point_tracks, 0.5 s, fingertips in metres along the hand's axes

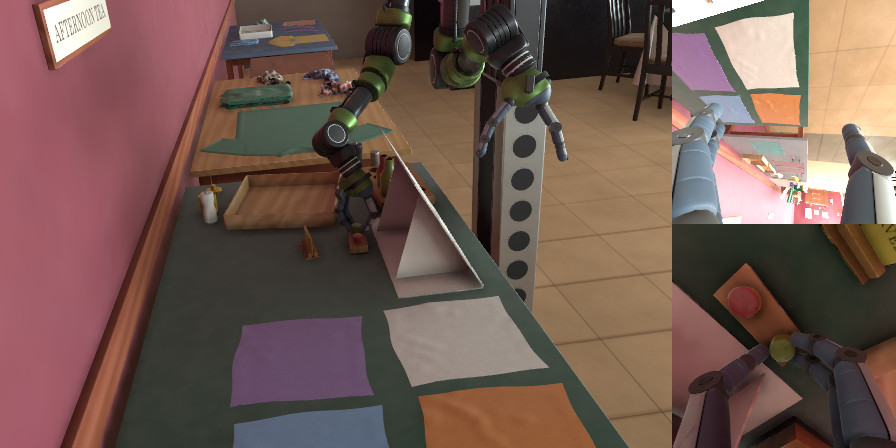R 53 3 1639, 3 90 43, -88 -18 44, 21, tips 0 -25 145, 12 15 146, -12 11 146. L 346 -136 1174, -8 100 -2, 99 7 -10, 126, tips 0 75 145, 12 -74 147, -12 -74 147. Base. Camera 743, -7 -90 -42
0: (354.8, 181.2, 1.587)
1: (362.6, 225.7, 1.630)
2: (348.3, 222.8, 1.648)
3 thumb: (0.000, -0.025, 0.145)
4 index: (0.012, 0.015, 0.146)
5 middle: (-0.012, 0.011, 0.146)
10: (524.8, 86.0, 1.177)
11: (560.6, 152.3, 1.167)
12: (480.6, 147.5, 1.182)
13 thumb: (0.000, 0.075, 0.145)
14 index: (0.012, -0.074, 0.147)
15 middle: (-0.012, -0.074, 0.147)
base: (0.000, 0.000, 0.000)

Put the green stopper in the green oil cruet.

0: (354.8, 181.6, 1.588)
1: (363.9, 226.4, 1.628)
2: (346.8, 222.8, 1.650)
3 thumb: (0.000, -0.030, 0.145)
4 index: (0.012, 0.020, 0.146)
5 middle: (-0.012, 0.015, 0.146)
10: (524.7, 86.0, 1.177)
11: (560.5, 152.3, 1.167)
12: (480.4, 147.5, 1.182)
